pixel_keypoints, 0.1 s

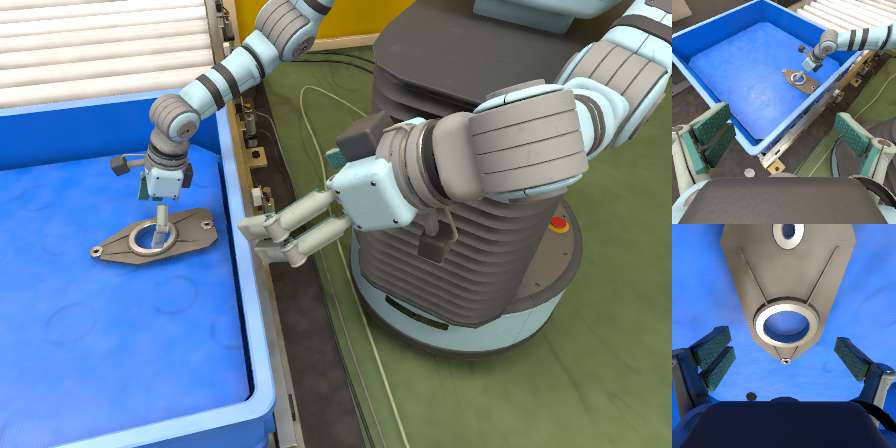R -345 -4 917, -37 72 58, 34 69 -64, 120. L -39 -26 470, -69 11 71, 51 -62 59, 120. Camera 1011, 1 -68 -73

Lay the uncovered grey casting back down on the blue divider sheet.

R319382458305428463313502459 L554424500496400500415528499
